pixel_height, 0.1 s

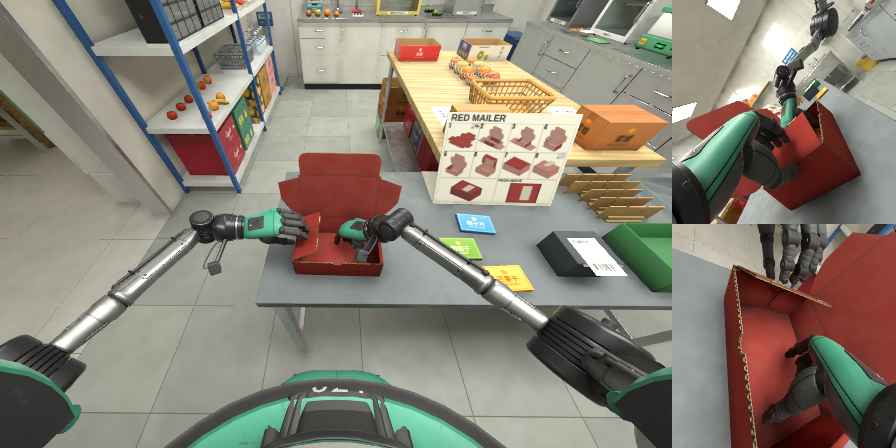R 39 570 372, -1 100 2, -77 -2 64, 64, tips 14 -8 124, 14 96 126, 6 45 63, -11 43 56, -22 42 51. L -105 492 359, 61 75 24, -78 63 3, 36, tips 15 -21 124, 21 -72 125, 4 -73 125, -12 -73 122, -27 -75 109. Base. Head 0 47. Camera 584, 0 77 64, 100 0 0

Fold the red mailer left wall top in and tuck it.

R349254000498500499485t502518503i501487502m500499501r500500500l500500500 L298238084500499511501t500500501i500499500m500500500r500500500l500500500 B500500500
